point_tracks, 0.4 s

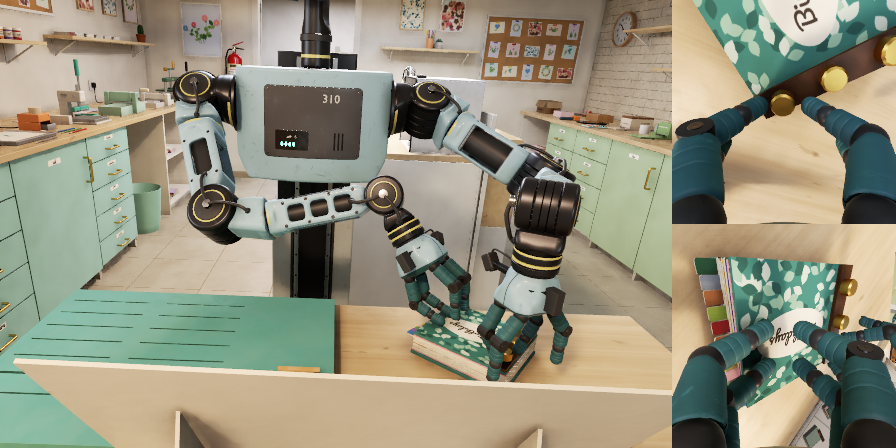R 190 144 762, 48 87 -11, 63 -43 -64, 14, tips 19 -15 131, 19 15 131, -19 15 131, -19 -15 131. L 255 186 648, -4 94 33, 92 -9 37, 26, tips 19 21 131, 19 -21 131, -19 -56 131, -19 56 131. Base. Camera 441, 4 -94 -33
0: (413.4, 246.7, 0.775)
1: (441.7, 313.0, 0.773)
2: (458.0, 306.6, 0.751)
3: (0.019, -0.015, 0.131)
4: (0.019, 0.015, 0.131)
5: (-0.019, 0.015, 0.131)
6: (-0.019, -0.015, 0.131)
10: (531.0, 277.9, 0.608)
11: (528.0, 351.7, 0.656)
12: (502.8, 358.1, 0.639)
13: (0.019, 0.021, 0.131)
14: (0.019, -0.021, 0.131)
15: (-0.019, -0.056, 0.131)
16: (-0.019, 0.056, 0.131)
base: (0.000, 0.000, 0.000)

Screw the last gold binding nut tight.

0: (412.5, 252.6, 0.779)
1: (435.2, 320.6, 0.784)
2: (460.8, 311.2, 0.749)
3: (0.019, -0.034, 0.134)
5: (-0.019, 0.014, 0.131)
6: (-0.019, -0.035, 0.135)
10: (534.9, 278.0, 0.611)
11: (526.4, 348.2, 0.666)
12: (511.3, 360.6, 0.636)
13: (0.019, 0.022, 0.131)
